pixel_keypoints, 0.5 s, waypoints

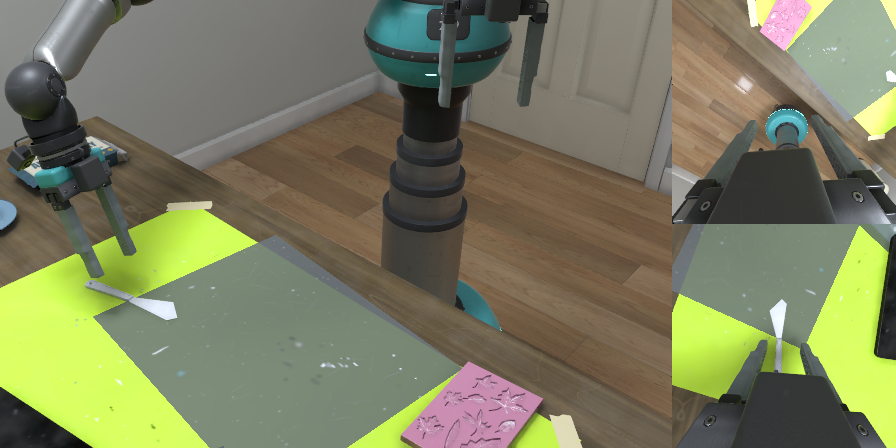R -294 43 979, 29 89 35, -50 45 -74, 48. L 171 -149 862, 0 84 55, -100 2 -3, 80. Camera 643, 0 -84 -55

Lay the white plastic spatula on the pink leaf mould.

R236456523291558522254596523 L659151500
